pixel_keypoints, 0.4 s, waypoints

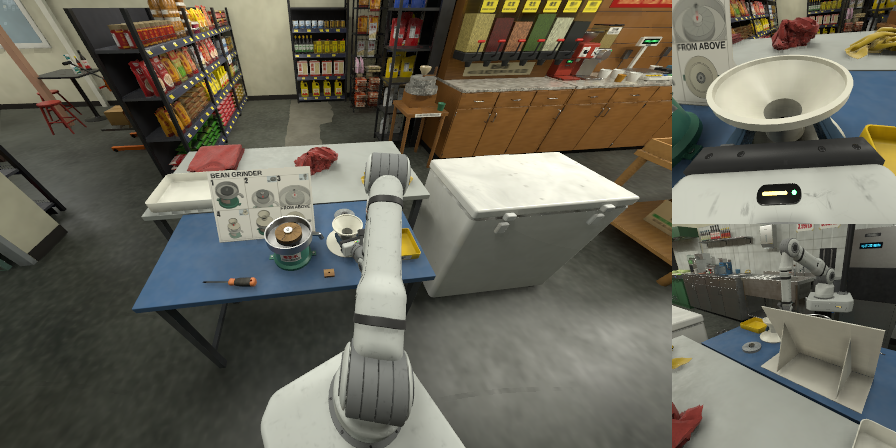R 43 41 989, -34 -45 83, 94 -24 26, 73. Camera 1558, 0 -73 -68

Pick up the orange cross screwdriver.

R521535500497518497521508502
